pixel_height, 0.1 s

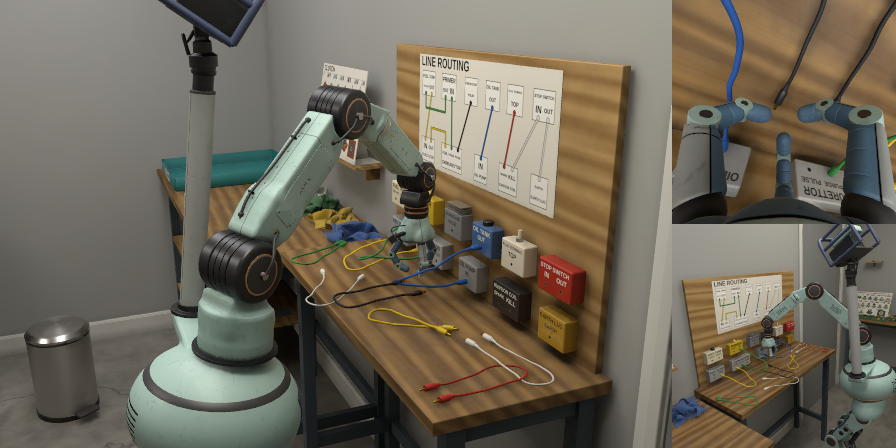R 186 652 1683, 0 100 0, -21 0 98, 33, tips 0 -24 132, 21 13 132, -21 12 133. Base. Camera 714, -1 29 96, 100 2 0

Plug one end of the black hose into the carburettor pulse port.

R414270065501496498498t500502500i499500500m502499500
